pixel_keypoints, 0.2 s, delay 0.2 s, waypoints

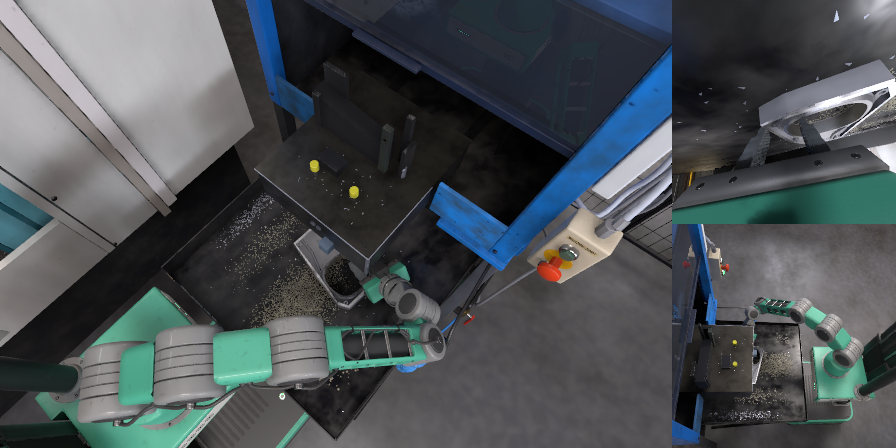R 72 101 1093, -40 -32 86, -84 50 -20, 50. Camera 1059, -3 -41 -91

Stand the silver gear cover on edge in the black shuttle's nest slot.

R547583498530550495521559502
